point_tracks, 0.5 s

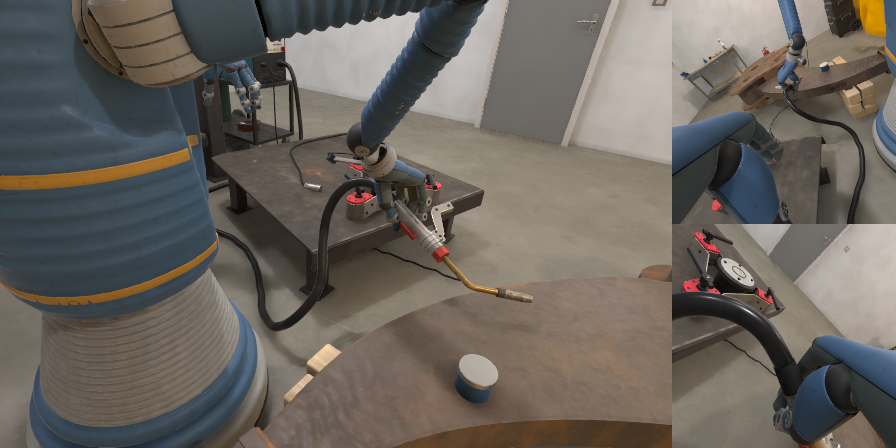R 186 -5 1099, 15 91 38, 68 -37 63, 0, tips 27 65 196, 37 85 198, 8 81 194, -22 95 192. L -390 -435 1354, -4 87 49, -92 -22 32, 154, tips 26 17 196, 37 -167 198, 7 -168 200, -22 -169 194. Camera 744, 4 -86 -50
0: (394.6, 182.2, 1.054)
1: (396.3, 222.5, 1.093)
2: (400.3, 220.0, 1.105)
3: (0.027, 0.065, 0.196)
4: (0.037, 0.085, 0.198)
5: (0.008, 0.081, 0.194)
6: (-0.022, 0.095, 0.192)
10: (223.5, 67.1, 1.295)
11: (207.5, 100.0, 1.382)
12: (247.5, 105.7, 1.327)
13: (0.026, 0.017, 0.196)
14: (0.037, -0.167, 0.198)
15: (0.007, -0.168, 0.200)
16: (-0.022, -0.169, 0.194)

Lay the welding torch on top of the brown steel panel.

0: (413.0, 187.3, 1.020)
1: (414.1, 229.0, 1.057)
2: (418.1, 226.4, 1.070)
3: (0.030, 0.093, 0.185)
4: (0.036, 0.071, 0.192)
5: (0.008, 0.081, 0.195)
6: (-0.022, 0.095, 0.193)
10: (223.5, 67.1, 1.295)
11: (207.5, 99.9, 1.382)
12: (247.5, 105.7, 1.327)
14: (0.037, -0.167, 0.199)
